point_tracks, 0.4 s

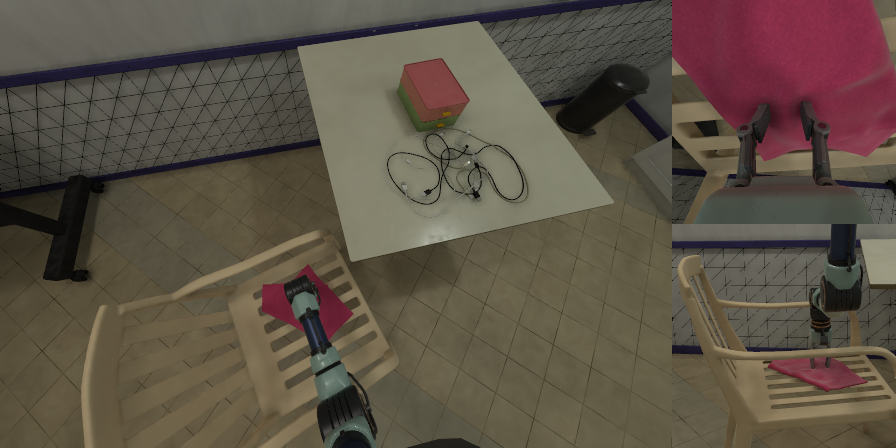R -106 273 855, -1 36 93, -91 37 -16, 43. Base. Camera 1345, 0 -36 -93
0: (303.4, 292.2, 0.743)
1: (314.8, 291.1, 0.860)
2: (299.5, 298.1, 0.850)
base: (0.000, 0.000, 0.000)

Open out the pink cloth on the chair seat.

0: (317.8, 283.7, 0.755)
1: (327.9, 284.8, 0.870)
2: (312.3, 289.6, 0.864)
